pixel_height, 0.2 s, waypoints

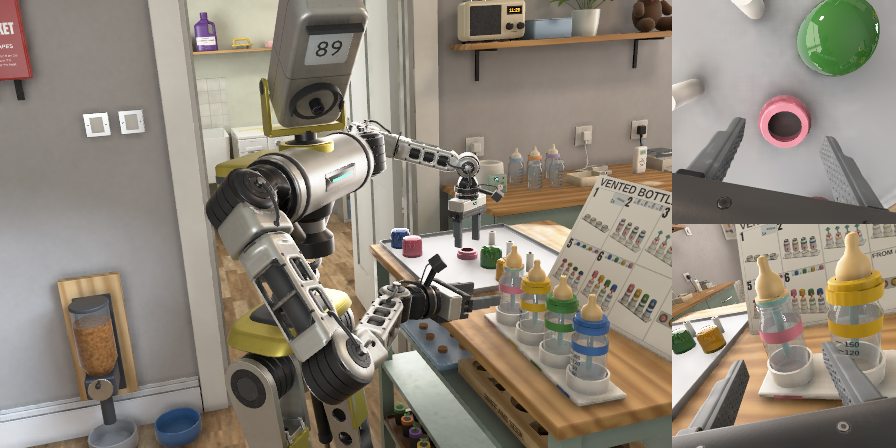R 264 505 1153, 88 14 45, 45 0 -89, 70. L 331 542 1613, 0 100 1, -72 0 -69, 72. Base. Camera 598, -2 28 96, 100 6 0

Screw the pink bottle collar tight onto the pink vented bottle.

R480293093499501500500 L467245038 B500500500
